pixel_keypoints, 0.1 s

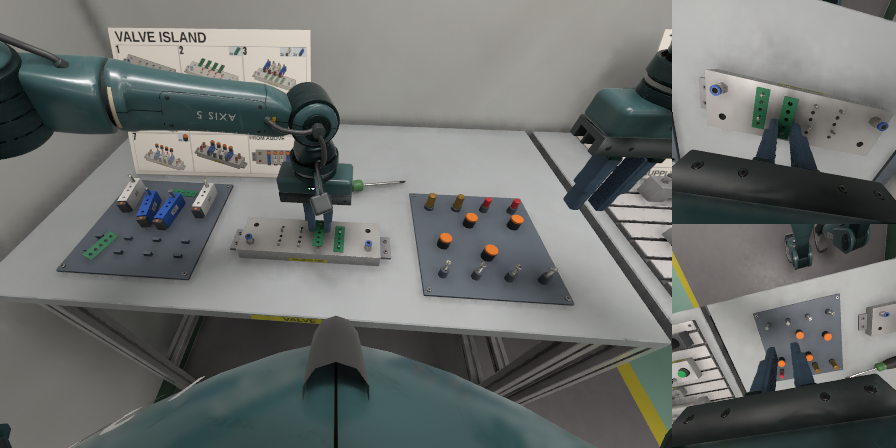R 306 -31 347, 0 67 74, -100 -5 4, 20. L -29 0 517, 1 66 75, -100 -5 6, 17. Base. Head 0 48. Camera 429, 0 -67 -74

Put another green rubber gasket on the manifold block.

L479424509475500507492502508 B500500500
